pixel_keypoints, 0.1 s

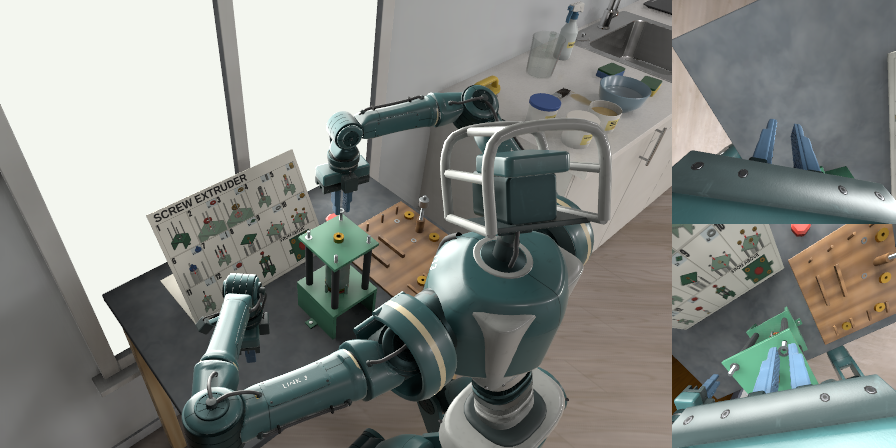R 12 -38 1244, -3 73 68, 90 -27 33, 14. L -185 277 1176, -3 73 69, -13 -68 72, 22. Base. Camera 1090, 2 -73 -68

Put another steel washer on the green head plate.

R506413501500478502510473500 L410638500 B500500500
